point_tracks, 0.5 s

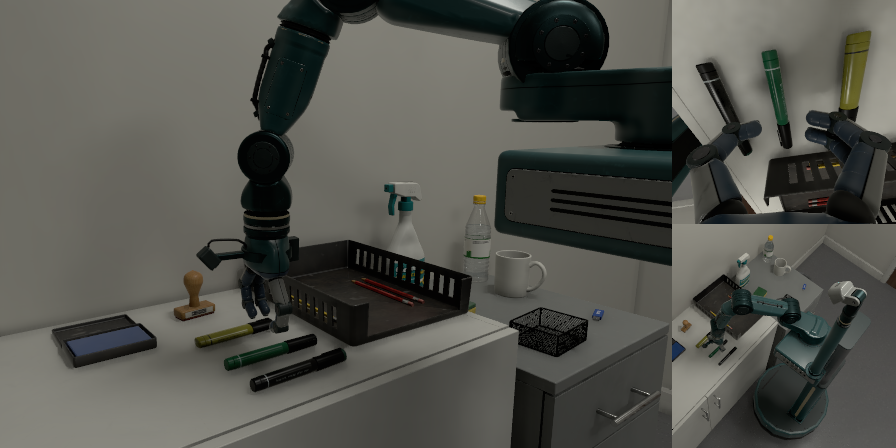R -93 135 731, -3 97 23, -51 -22 83, 40, tips 0 -28 109, 10 26 109, -10 26 109. Camera 1119, 0 -98 -19
0: (265.7, 236.8, 0.703)
1: (274.9, 331.3, 0.705)
2: (257.0, 314.8, 0.756)
3: (0.000, -0.028, 0.109)
4: (0.010, 0.026, 0.109)
5: (-0.010, 0.026, 0.109)

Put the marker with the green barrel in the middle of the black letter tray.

0: (266.7, 251.6, 0.705)
1: (276.4, 345.6, 0.708)
2: (255.7, 328.8, 0.756)
3: (0.000, -0.028, 0.108)
